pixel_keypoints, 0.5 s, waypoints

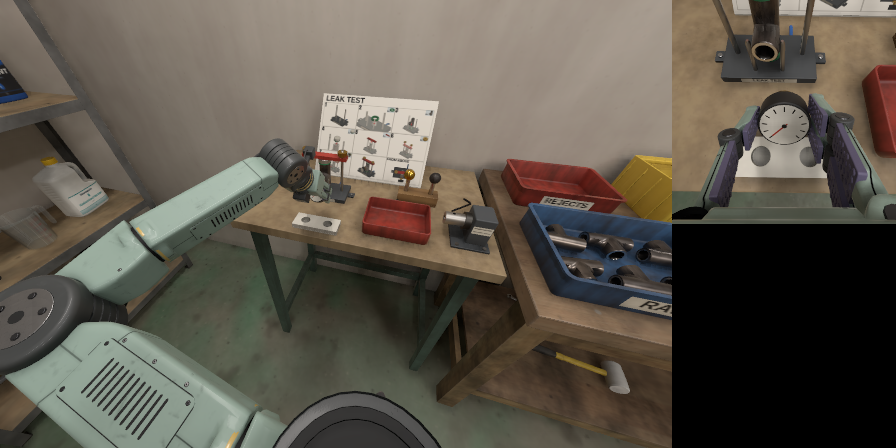R -54 -89 683, 19 10 98, 96 17 -20, 48. Base. Head 11 41. Camera 485, 0 -75 -66

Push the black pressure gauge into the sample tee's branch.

R463453515469448508488453511 B500500500
